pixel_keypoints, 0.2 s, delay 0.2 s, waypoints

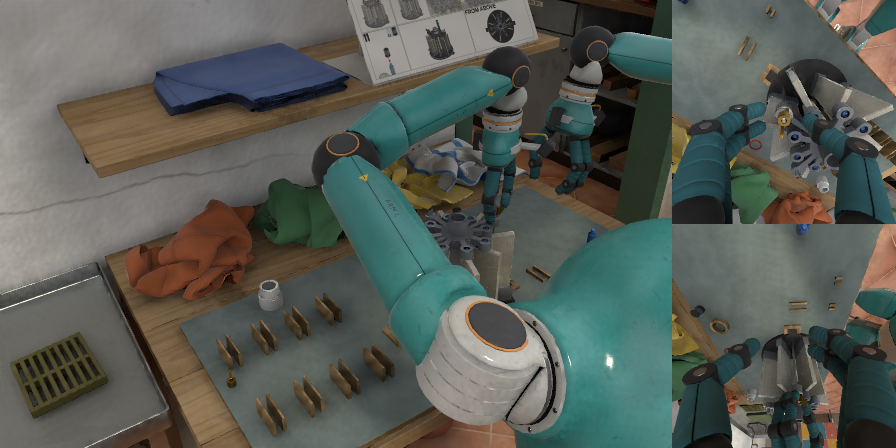R 391 -83 1142, -16 90 41, 51 43 -75, 53, tips 0 -36 145, 12 35 146, -12 35 146. L 269 -30 1061, 6 85 53, -42 50 -76, 40, tips 0 29 146, 12 -28 147, -12 -28 146. Base. Camera 753, -6 -85 -53

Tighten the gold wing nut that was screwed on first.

R732336499696419501728443498t500500500i500501500m500501500 L662375500668485497645459503t500500500i500500500m500500500 B500500500
